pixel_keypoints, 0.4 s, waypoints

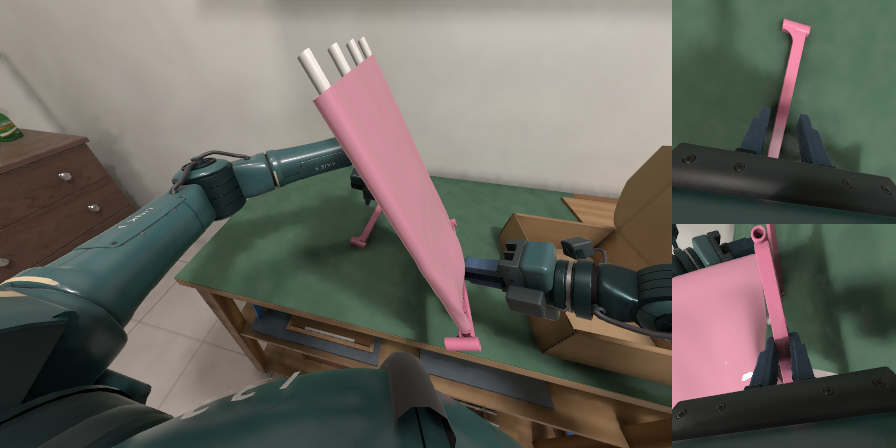R 207 75 380, -62 -1 79, 54 72 44, 15. L 109 -60 614, 16 46 87, 91 28 -32, 34. Base. Head 15 42. Camera 433, 0 -74 -67

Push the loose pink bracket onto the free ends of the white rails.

R717588500618558508622570491 L537448566 B500500500 E500500
